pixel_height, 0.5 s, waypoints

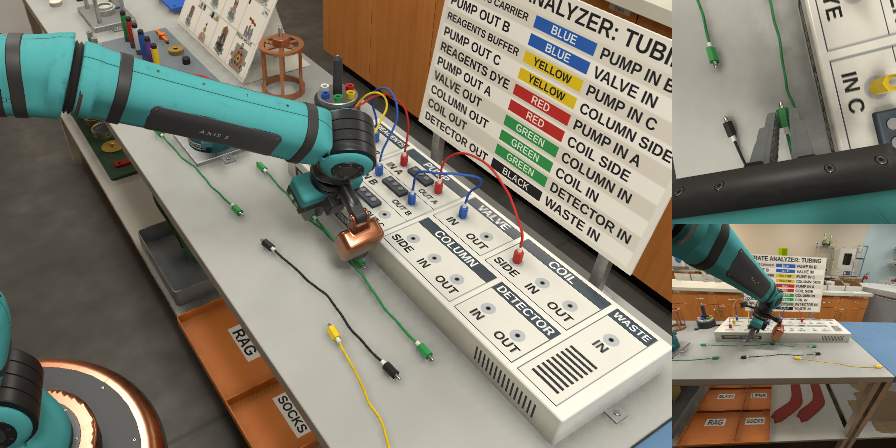R -39 718 875, -25 88 40, 85 0 52, 14. Camera 769, 0 65 76, 100 0 0

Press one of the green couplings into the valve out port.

R329173153462458466487
